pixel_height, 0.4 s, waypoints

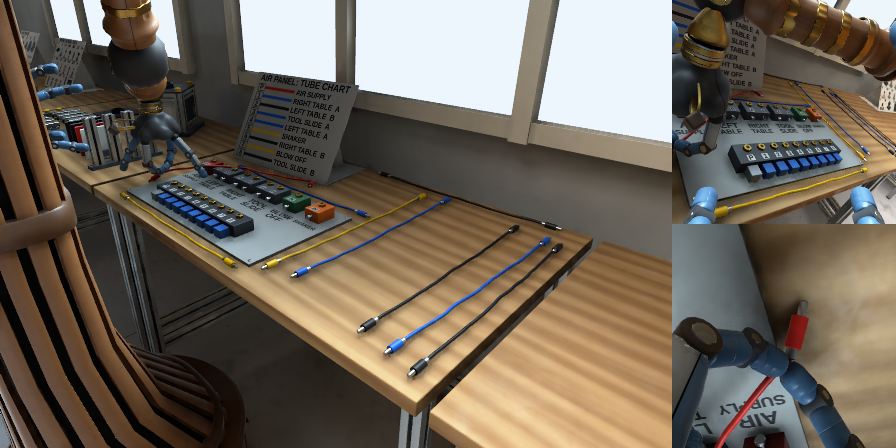R -513 477 1324, 0 100 0, 24 0 97, 0, tips 0 -9 162, 131 0 169, 0 9 164, -131 0 169. L -665 261 1173, 98 -2 19, 5 -95 -32, 195, tips 0 110 179, 110 0 179, 0 -109 179, -109 0 179. Camera 505, 0 44 90, 100 0 0

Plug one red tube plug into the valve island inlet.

R161167043t500502499i499500500m500495496r500500501 L066110244t500501500i500500500m500500500r499500500
